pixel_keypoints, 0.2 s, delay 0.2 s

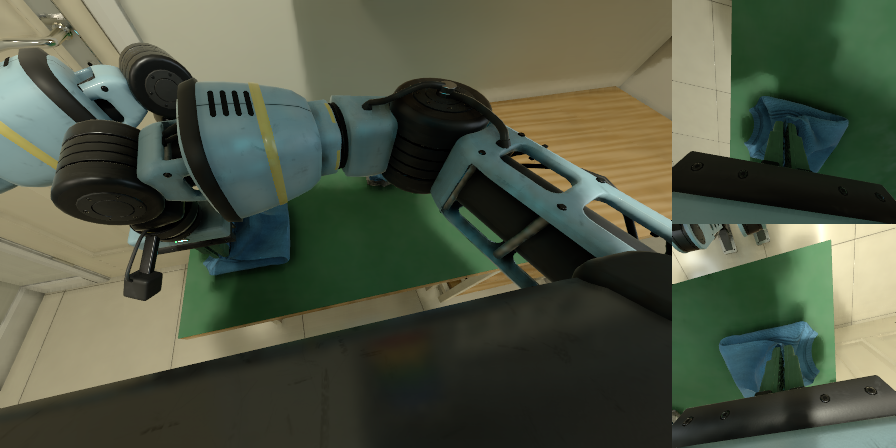R -204 46 391, -3 43 90, -98 17 -11, 4. L -221 -54 450, 1 61 79, 98 -17 11, 5. Base. Camera 430, 0 -52 -85

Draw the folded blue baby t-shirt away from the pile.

R339508560385547543375549545 L356399549394469541378472540 B500500500
